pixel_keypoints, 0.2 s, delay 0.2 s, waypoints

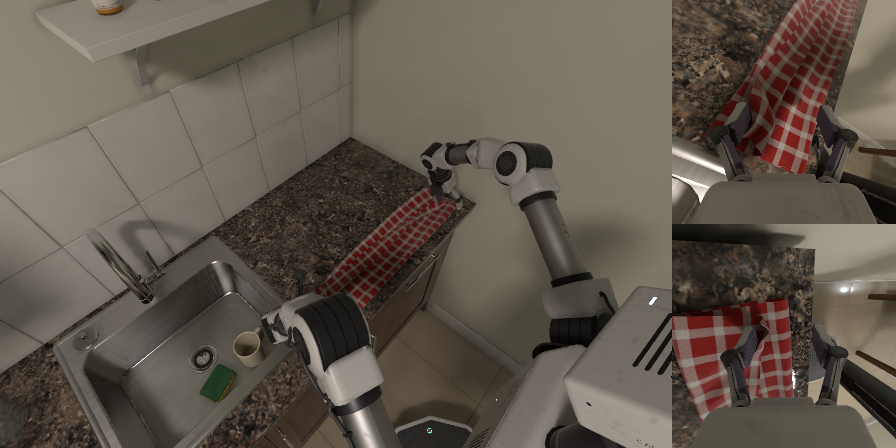R 395 -74 1203, 41 61 67, 68 29 -68, 70. L -23 207 969, 48 -10 87, 87 -2 -49, 84. Camera 1835, -3 -64 -76

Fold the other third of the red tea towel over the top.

R602430500602463492617468510 L464629495505613493477606493
